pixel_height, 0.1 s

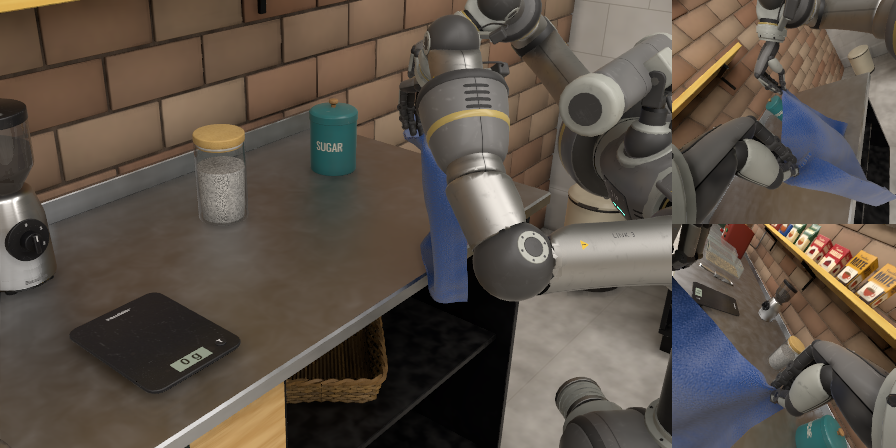R 156 412 1363, -18 98 -1, -98 -18 -5, 0, tips 12 29 104, 18 39 105, 3 39 105, -10 38 102, -24 40 92. L 145 412 1155, -3 99 12, 18 12 -98, 0, tips 15 -30 104, 18 -42 105, 3 -37 105, -11 -39 102, -24 -40 92. Camera 1093, 0 45 89, 100 -1 0

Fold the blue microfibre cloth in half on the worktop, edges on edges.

R403106650500499497501t505533483i496481489m501490494r500500500l500500500 L406148649498503499500t502466481i497520489m501509494r500500500l500500500
